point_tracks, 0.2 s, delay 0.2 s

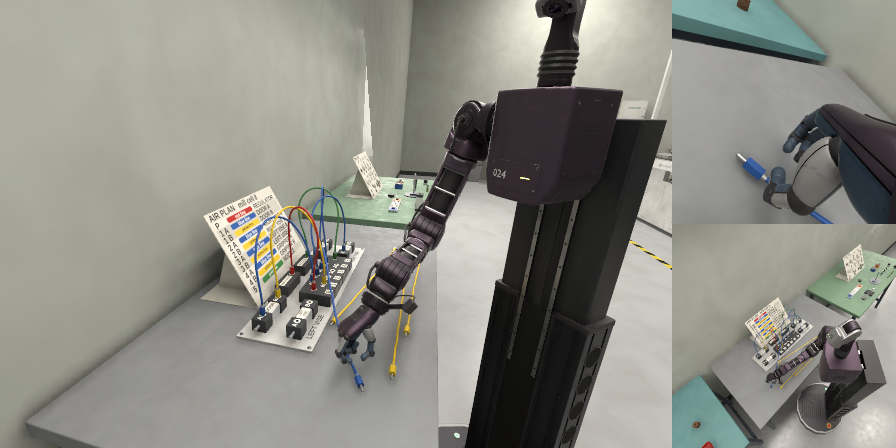R 42 291 710, 2 99 12, -93 6 -37, 10, tips 15 23 90, 15 55 91, 6 36 62, -9 34 55, -18 33 50. Base. Camera 541, 2 -95 -31
0: (354.4, 306.6, 0.696)
1: (361.5, 360.0, 0.716)
2: (348.7, 363.1, 0.705)
3: (0.015, 0.023, 0.090)
4: (0.015, 0.055, 0.091)
5: (0.006, 0.036, 0.062)
6: (-0.009, 0.034, 0.055)
7: (-0.018, 0.033, 0.050)
base: (0.000, 0.000, 0.000)

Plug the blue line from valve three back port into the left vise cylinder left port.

0: (352.7, 306.8, 0.702)
1: (360.9, 360.3, 0.720)
2: (347.2, 362.4, 0.713)
4: (0.015, 0.056, 0.091)
5: (0.006, 0.036, 0.063)
